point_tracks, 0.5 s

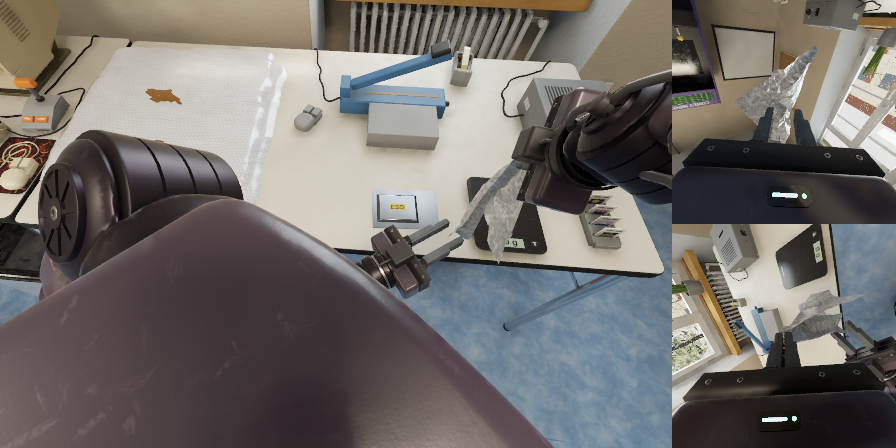R 249 -82 415, 18 -13 97, -27 95 18, 2. L 191 18 547, 88 -47 6, -44 -77 47, 28. Camera 1455, 0 -49 -87
0: (580.4, 151.0, 0.298)
1: (531.2, 151.1, 0.413)
2: (525.0, 167.5, 0.416)
10: (386.2, 267.4, 0.539)
11: (439.2, 222.7, 0.558)
12: (456.3, 244.7, 0.536)

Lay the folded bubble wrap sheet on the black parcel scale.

0: (580.1, 150.9, 0.298)
1: (530.8, 151.6, 0.413)
2: (525.0, 166.8, 0.417)
10: (386.4, 267.7, 0.539)
11: (443.9, 228.7, 0.551)
12: (451.1, 237.9, 0.542)
